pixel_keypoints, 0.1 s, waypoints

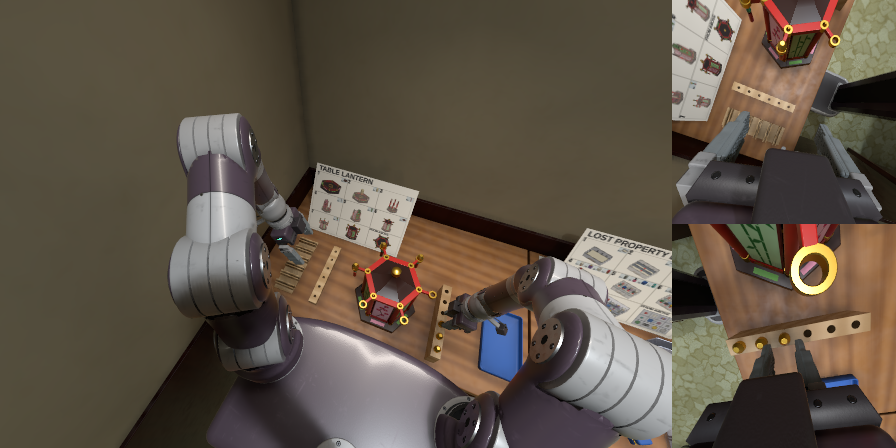R 361 307 859, -16 52 84, 39 -75 53, 32. L -97 64 793, 35 60 72, -19 80 -57, 94. Base. Camera 1814, 0 -58 -81

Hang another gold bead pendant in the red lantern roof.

R628633538606657534608635533 L446494500 B499500500
